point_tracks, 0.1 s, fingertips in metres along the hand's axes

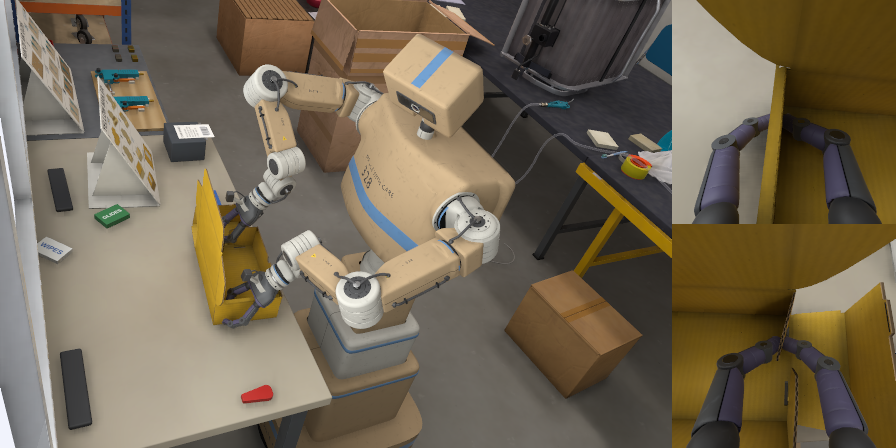R -316 36 1596, -72 64 27, -32 -66 68, 0, tips 0 -9 145, 0 3 145. L -270 222 1439, -80 58 15, -40 -70 59, 3, tips 0 4 141, 0 -16 143. Base. Camera 1942, 21 -75 -62
0: (248.4, 207.9, 1.564)
1: (218.6, 239.0, 1.589)
2: (217.2, 234.0, 1.603)
3 thumb: (0.000, -0.009, 0.145)
4 index: (0.000, 0.003, 0.145)
10: (262.4, 286.4, 1.421)
11: (222.4, 310.5, 1.446)
12: (225.3, 318.2, 1.432)
13 thumb: (0.000, 0.004, 0.141)
14 index: (0.000, -0.016, 0.143)
base: (0.000, 0.000, 0.000)

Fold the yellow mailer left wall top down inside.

0: (248.9, 210.1, 1.568)
1: (219.9, 241.4, 1.595)
2: (218.4, 236.4, 1.609)
3 thumb: (0.000, 0.018, 0.127)
4 index: (0.000, -0.036, 0.115)
10: (265.0, 290.5, 1.429)
11: (224.4, 313.5, 1.452)
12: (226.4, 320.0, 1.439)
13 thumb: (0.000, 0.001, 0.140)
14 index: (0.000, -0.004, 0.140)
